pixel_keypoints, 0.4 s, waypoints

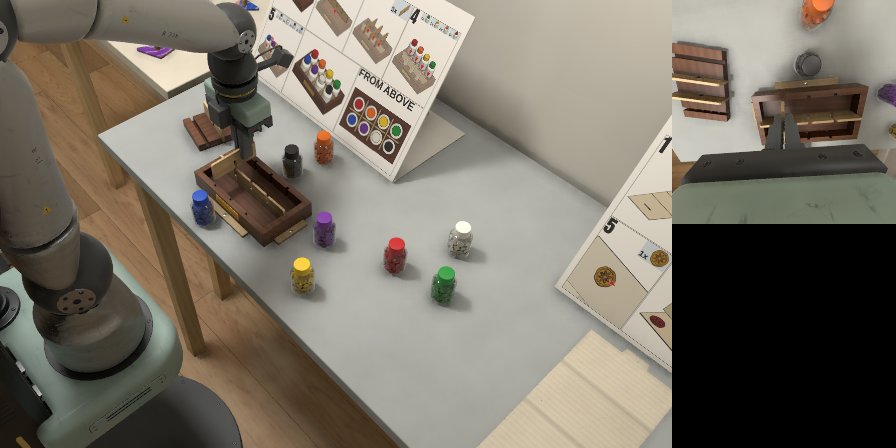R -152 -124 1083, -1 64 76, 68 57 -47, 3. Base. Camera 1624, 1 -64 -76

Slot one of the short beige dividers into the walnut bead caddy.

R401311511405391509412400511 B500500500
